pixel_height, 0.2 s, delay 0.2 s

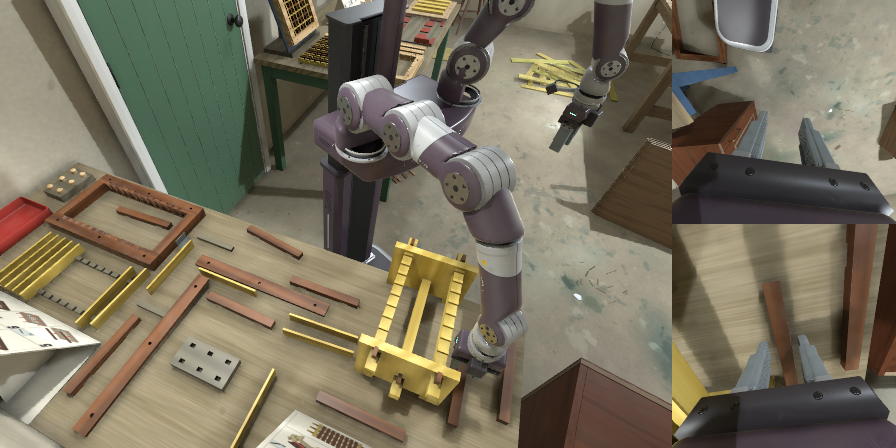R 309 805 276, 0 100 0, 92 0 -39, 40. L 643 571 817, 0 100 0, 77 0 64, 44. Base. Camera 845, 1 75 66, 100 -2 0

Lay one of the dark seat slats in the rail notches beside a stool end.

R462370026500500500500 L560142274
